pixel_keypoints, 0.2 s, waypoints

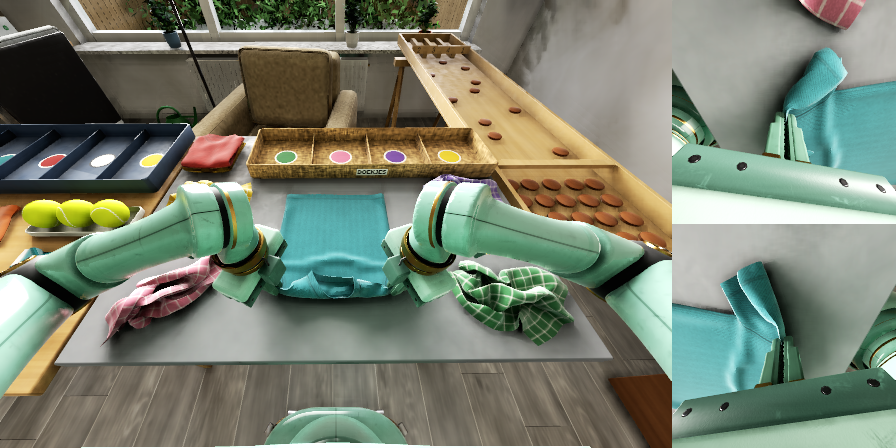R 111 116 416, -9 59 80, 38 76 -52, 3. L -116 116 418, 9 59 80, 37 -77 52, 3. Base. Head 0 52. Camera 1205, 0 -62 -78

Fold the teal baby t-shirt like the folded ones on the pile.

R582560507556600497561612504 L413563508440601498435613504 B500500500 E500500
